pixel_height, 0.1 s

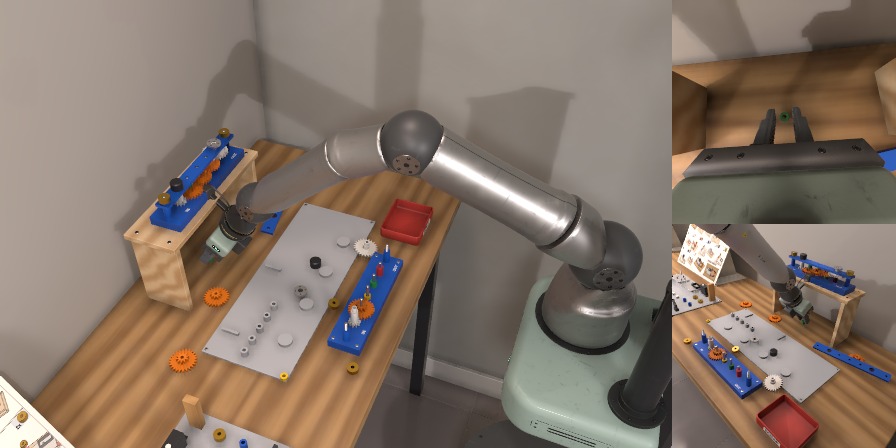R -280 1007 1017, -54 81 24, 40 0 92, 24. Camera 1025, -1 67 74, 100 2 0

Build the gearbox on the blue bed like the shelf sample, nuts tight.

R208253013500500500500
